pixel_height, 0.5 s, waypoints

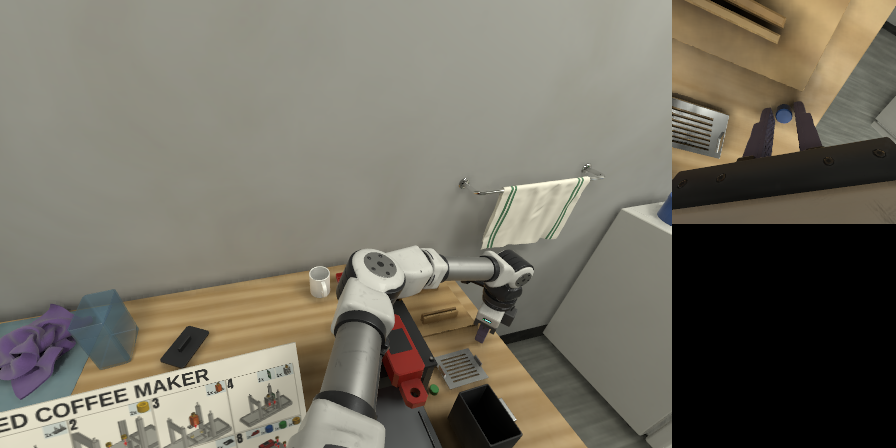R 376 665 472, 1 100 0, 64 -1 77, 25. Base. Camera 679, 0 57 82, 100 0 0

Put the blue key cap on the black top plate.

R483329027500500500475 B500500500
